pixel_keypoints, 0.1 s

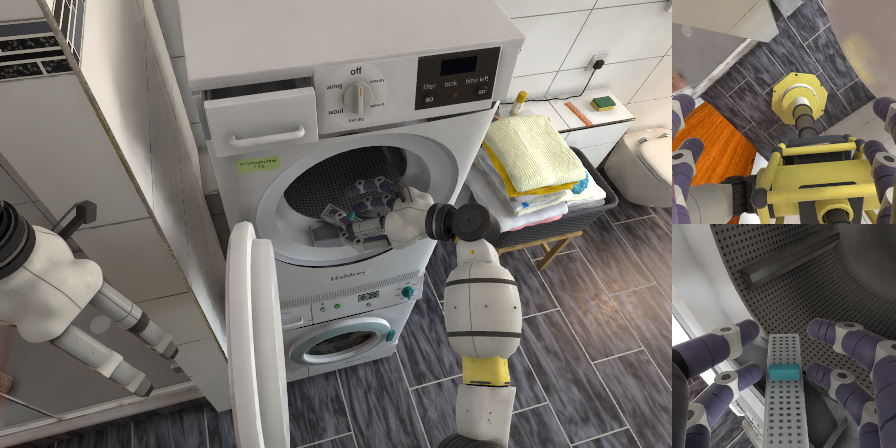R 33 -33 1139, -79 -11 60, 49 -71 51, 55, tips 29 -40 234, 29 40 234, -29 41 234, -29 -41 234. L -368 162 653, -5 56 83, 91 37 -20, 202, tips 29 117 235, 29 -117 234, -29 -117 234, -29 117 234. Camera 2125, 5 -56 -83

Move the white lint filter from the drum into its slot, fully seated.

R550486496504495496519462499t500500500i500500500m500500500r500500500 L215609500
